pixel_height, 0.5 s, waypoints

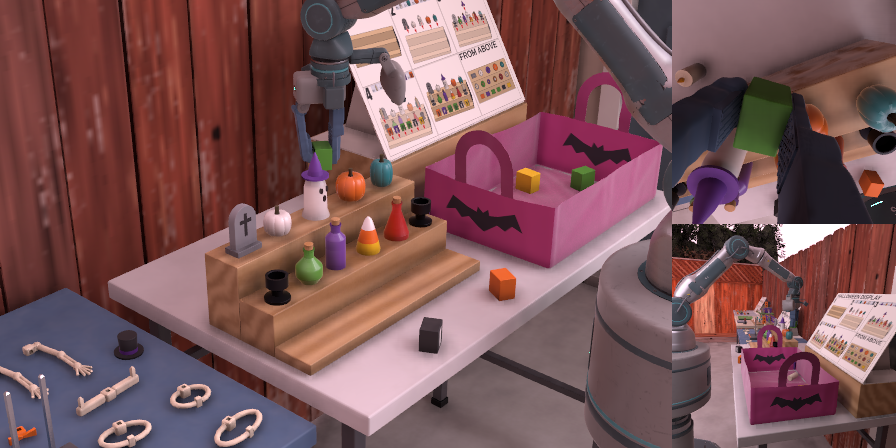R -15 660 1645, -1 100 1, 98 1 19, 29. Base. Camera 861, 0 43 90, 100 1 0

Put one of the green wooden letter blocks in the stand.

R371171211499556499486 B499500500
